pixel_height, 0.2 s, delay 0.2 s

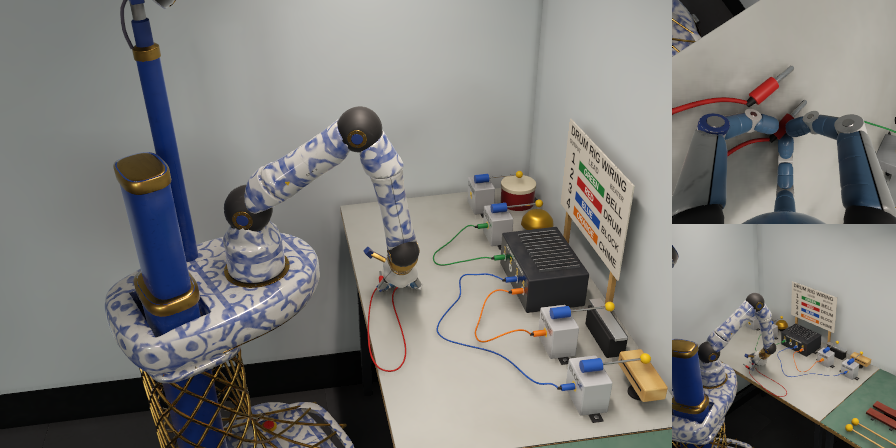R 91 1181 1598, -2 79 61, 87 -29 40, 11, tips 0 -15 131, 10 6 129, -11 9 131. Base. Camera 1188, -3 53 85, 100 6 0

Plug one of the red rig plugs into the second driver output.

R398278013501500500489t500504498i497499499m504495497
